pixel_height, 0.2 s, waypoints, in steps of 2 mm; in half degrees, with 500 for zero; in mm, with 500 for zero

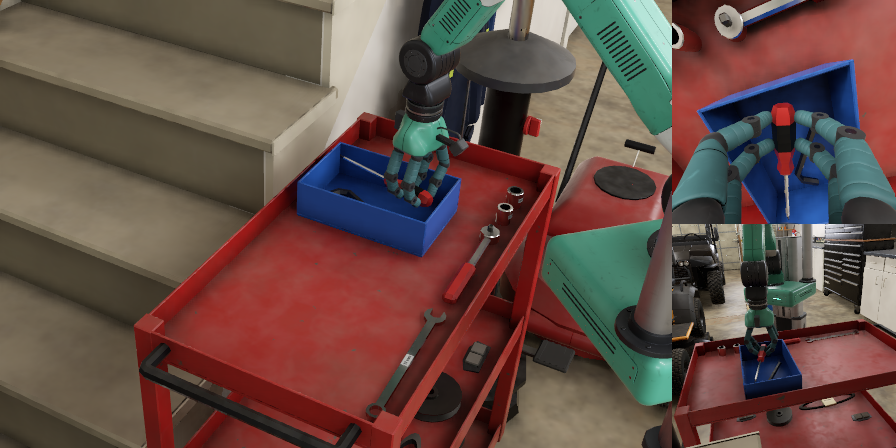R 173 868 1325, 0 100 0, -69 0 -72, 22, tips 18 -20 146, 18 19 146, -18 19 146, -18 -19 146. Camera 1713, 3 58 81, 100 -4 0

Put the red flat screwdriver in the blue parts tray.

R414193419500500500485t500510496i500485495m500483494r500516494
